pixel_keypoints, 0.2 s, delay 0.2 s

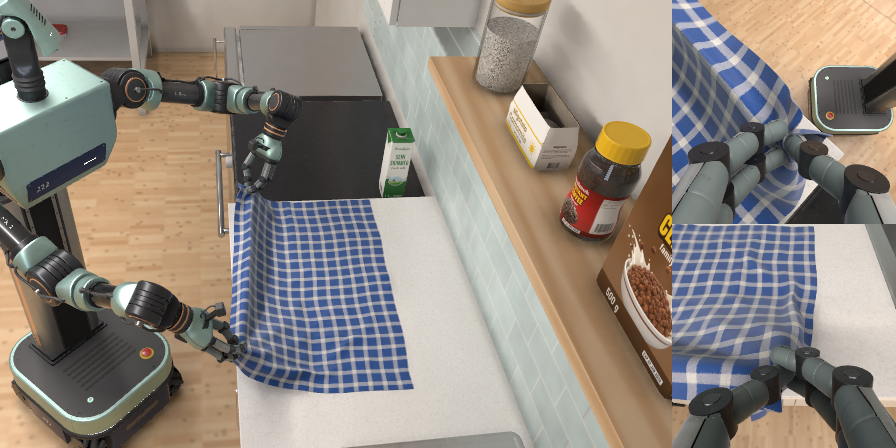R -208 260 1408, 63 47 62, 20 68 -71, 0, tips 0 0 144, 12 -2 145, -12 7 149. L -229 -102 1796, -41 88 24, -78 -47 41, 0, tips 0 9 147, 12 -5 148, -12 -5 148. Camera 2194, 9 -73 -68

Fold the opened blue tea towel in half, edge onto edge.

R341630483386656483387667483t500522486i500484491m500475486 L439363494420423490425428491t500465477i500527484m500529483
